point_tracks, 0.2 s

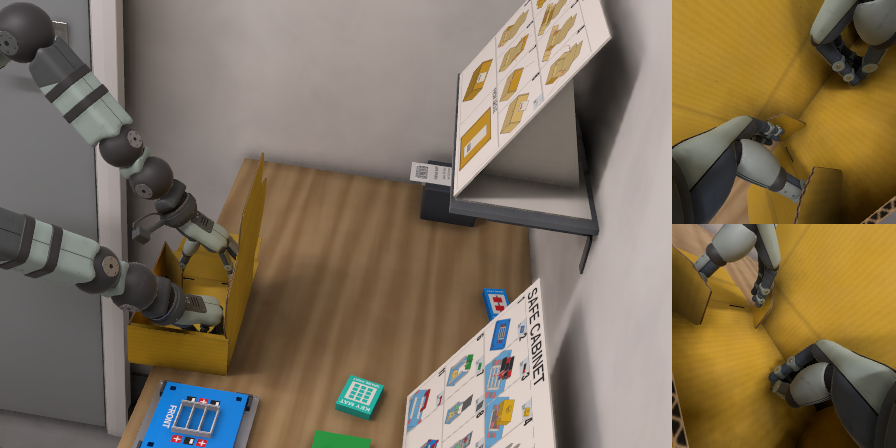R -216 179 1553, -4 68 73, 93 -24 27, 0, tips 12 35 102, 19 41 105, 3 39 103, -10 40 101. L -220 83 1648, -10 77 63, -99 -14 2, 81, tips 13 9 104, 18 -88 104, 3 -89 105, -11 -90 102. Base. Camera 1812, 10 -83 -54
0: (197.3, 287.0, 1.465)
1: (195.9, 335.3, 1.550)
2: (207.8, 332.0, 1.556)
3: (0.012, 0.035, 0.102)
4: (0.019, 0.041, 0.105)
5: (0.003, 0.039, 0.103)
6: (-0.010, 0.040, 0.101)
10: (207.8, 216.9, 1.573)
11: (178.0, 267.2, 1.649)
12: (235.9, 275.2, 1.647)
13: (0.013, 0.009, 0.104)
14: (0.018, -0.088, 0.104)
15: (0.003, -0.089, 0.105)
16: (-0.011, -0.090, 0.102)
base: (0.000, 0.000, 0.000)

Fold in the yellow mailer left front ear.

0: (196.3, 292.5, 1.469)
1: (193.9, 340.2, 1.554)
2: (205.9, 337.0, 1.560)
3: (0.011, 0.036, 0.102)
5: (0.002, 0.042, 0.105)
6: (-0.011, 0.043, 0.102)
10: (203.5, 220.1, 1.565)
11: (173.1, 271.5, 1.638)
12: (231.0, 279.9, 1.636)
13: (0.014, 0.010, 0.104)
14: (0.018, -0.090, 0.105)
15: (0.004, -0.090, 0.105)
